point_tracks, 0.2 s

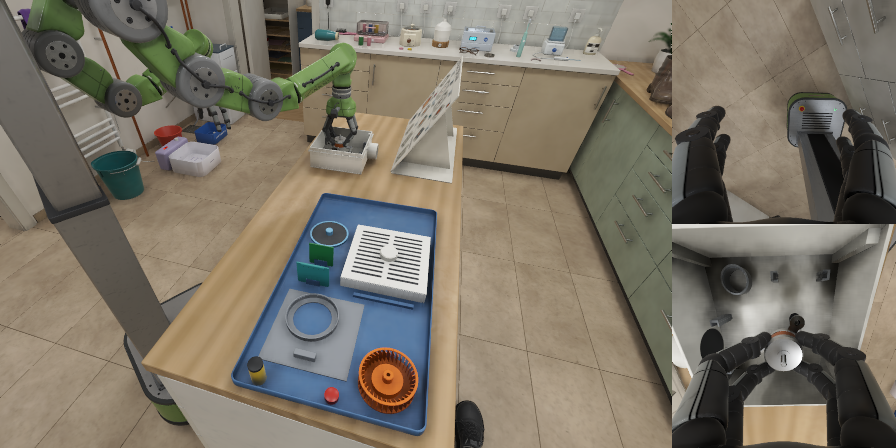R 15 -283 1160, -1 77 64, -97 -18 19, 25, tips 19 -21 146, 18 20 146, -18 17 145, -18 -17 146. L -449 -382 1267, -1 77 64, 65 49 -58, 126, tips 18 74 147, 18 -74 147, -18 -74 147, -18 74 147. Base. Camera 581, 1 -77 -64
0: (340.3, 104.0, 1.083)
1: (346.0, 140.0, 1.156)
2: (332.9, 138.2, 1.164)
3: (0.019, -0.021, 0.146)
4: (0.018, 0.020, 0.146)
5: (-0.018, 0.017, 0.145)
6: (-0.018, -0.017, 0.146)
10: (205.9, 86.2, 1.191)
11: (222.5, 126.0, 1.225)
12: (204.7, 113.4, 1.309)
13: (0.018, 0.074, 0.147)
14: (0.018, -0.074, 0.147)
15: (-0.018, -0.074, 0.147)
16: (-0.018, 0.074, 0.147)
base: (0.000, 0.000, 0.000)

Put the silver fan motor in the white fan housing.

0: (340.6, 103.9, 1.084)
1: (344.2, 139.6, 1.159)
2: (335.3, 138.4, 1.164)
3: (0.018, -0.008, 0.141)
4: (0.019, -0.002, 0.137)
5: (-0.017, 0.003, 0.140)
6: (-0.018, 0.001, 0.139)
10: (205.9, 86.2, 1.191)
11: (222.6, 126.0, 1.225)
12: (204.7, 113.4, 1.310)
